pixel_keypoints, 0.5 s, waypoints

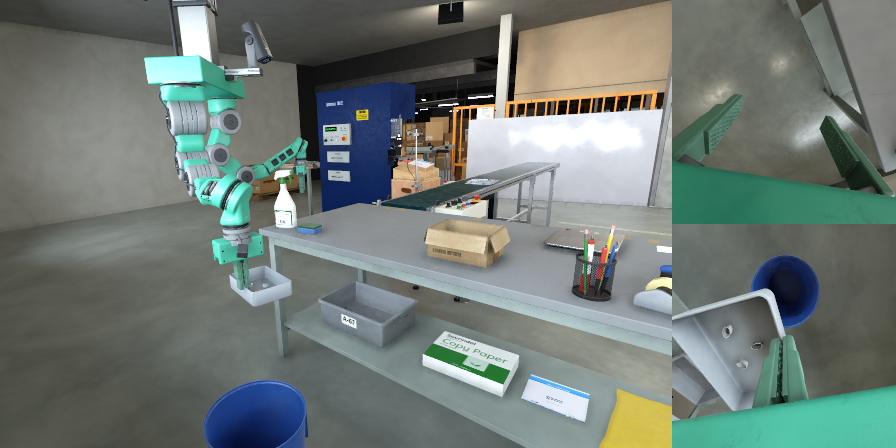R -232 167 902, 5 97 24, -80 18 -57, 2. L -190 -198 2045, 4 97 24, 1 24 -97, 104. Base. Camera 1102, -4 -97 -24

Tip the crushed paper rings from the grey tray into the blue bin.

R402535503411601500405604505 L465418501 B500500500
